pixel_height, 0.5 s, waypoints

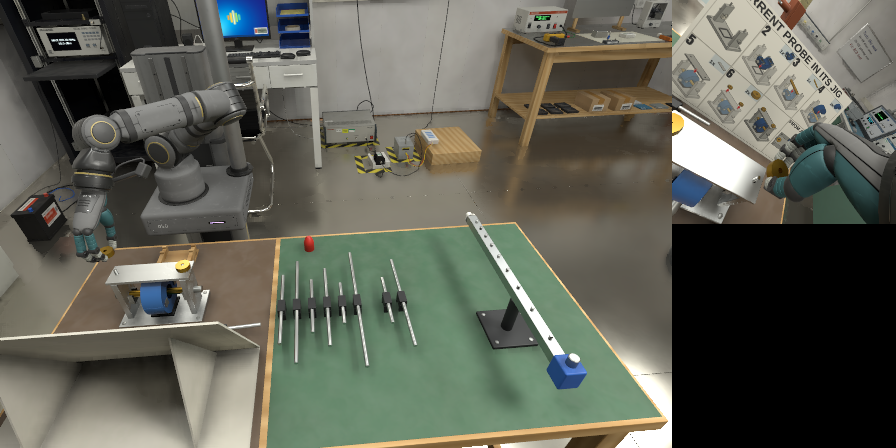R -448 458 544, 0 100 0, -15 0 -99, 21, tips 12 22 105, 18 55 105, 3 56 106. Base. Camera 637, -1 60 80, 100 2 0

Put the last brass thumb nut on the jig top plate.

R109255166499474499485t500508498i500495499m500496498 B500500500
